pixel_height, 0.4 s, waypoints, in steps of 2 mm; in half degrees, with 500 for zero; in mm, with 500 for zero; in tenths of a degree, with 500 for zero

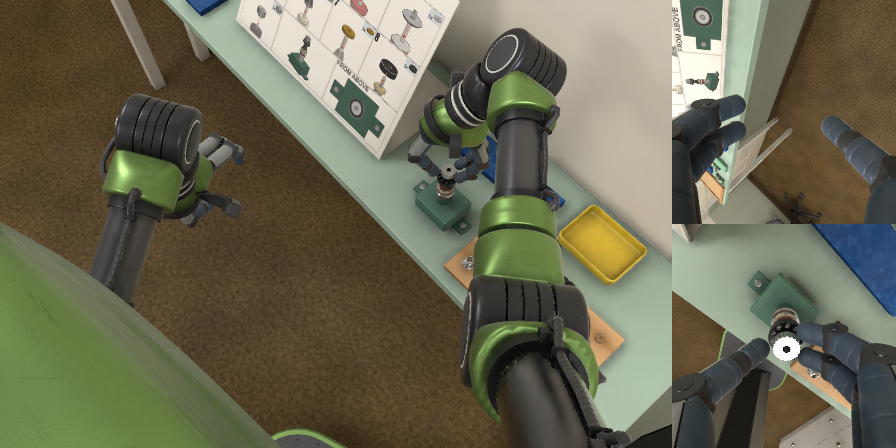R 114 864 514, 1 100 -1, 100 -1 -5, 21, tips 0 -20 145, 12 18 146, -12 18 146. L -213 821 481, 20 82 53, -48 56 -68, 60, tips 0 39 146, 12 -38 146, -12 -38 146. Base. Camera 1867, -5 89 44, 100 6 0

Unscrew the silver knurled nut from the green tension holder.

R447167501502617500501t500502501i500499501m500500500 L219179523500500500501t500501500i500498500m500498500 B500500500
